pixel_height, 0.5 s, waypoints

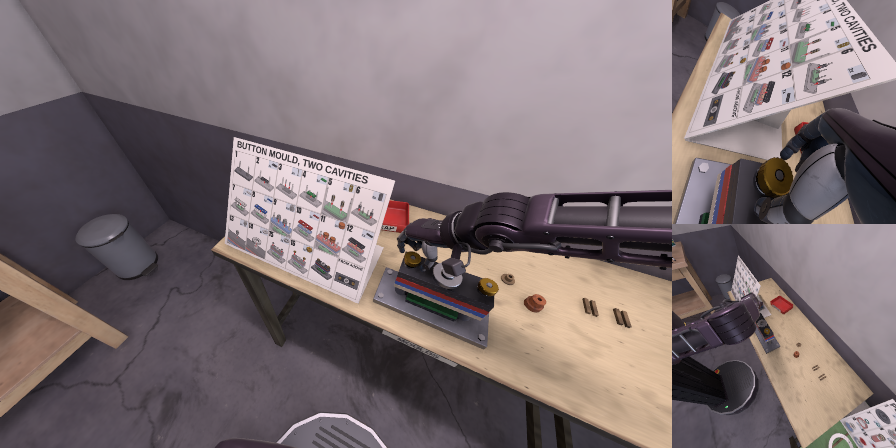R 156 411 300, 0 100 1, -60 0 80, 27, tips 13 12 104, 12 67 105, 5 37 62, -8 34 56, -18 33 50. Base. Camera 562, 0 72 69, 100 0 0

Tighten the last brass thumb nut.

R412257150500500500487t500508500i500490500m500500500r500500500l500500500 B500500500
